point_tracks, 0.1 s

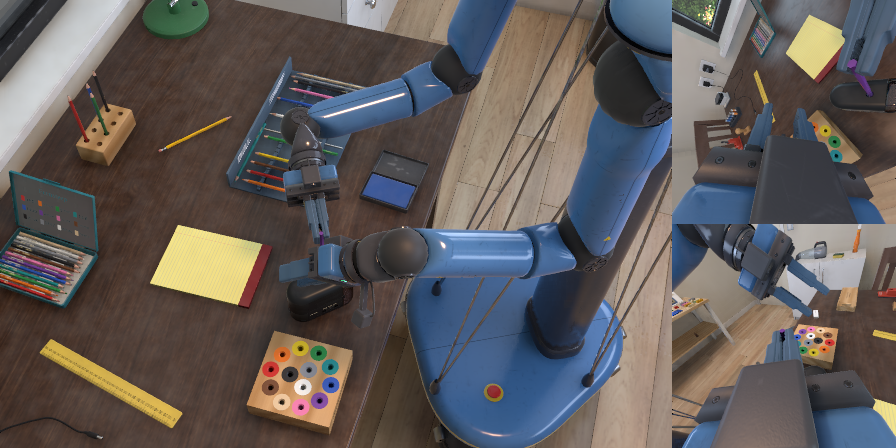R -27 18 1376, 18 89 -42, -98 16 -8, 5. L -68 86 1314, -75 19 63, 66 22 72, 32. Base. Camera 1357, -2 -58 -82
0: (308.4, 174.1, 1.427)
1: (326.9, 232.0, 1.377)
2: (312.6, 234.4, 1.375)
10: (349.1, 262.9, 1.239)
11: (305.0, 277.2, 1.333)
12: (283.3, 271.7, 1.295)
base: (0.000, 0.000, 0.000)

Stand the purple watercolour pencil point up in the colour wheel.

0: (306.8, 163.7, 1.403)
1: (324.3, 222.4, 1.353)
2: (312.6, 224.3, 1.351)
10: (349.3, 262.7, 1.238)
11: (305.1, 277.0, 1.333)
12: (283.4, 271.5, 1.295)
